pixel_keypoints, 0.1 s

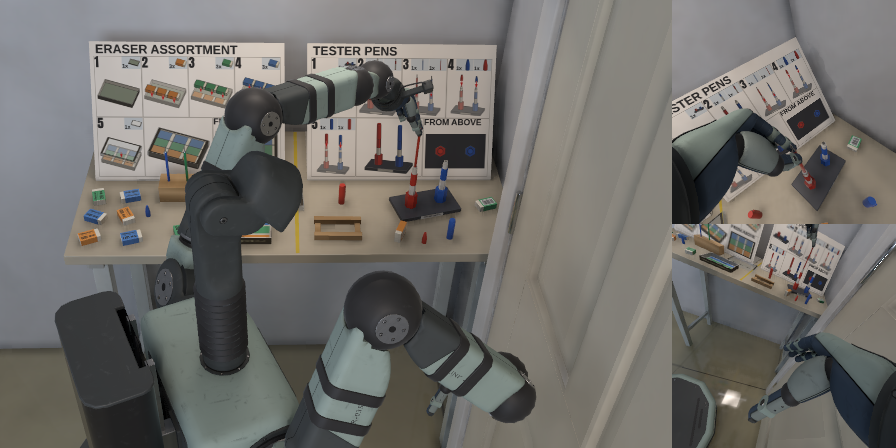R 159 256 1309, -45 63 63, 24 -60 76, 81, tips 13 -10 103, 18 89 104, 3 89 105, -11 90 102. L 166 -196 1663, 44 73 52, -8 61 -79, 0, tips 12 -25 105, 14 -40 105, 5 -37 61, -8 -34 54. Base. Camera 1158, 4 -75 -66

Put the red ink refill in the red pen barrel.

R641678500 L557293507580368509580362506t501497500i500500500m500500500r500500500 B500500500
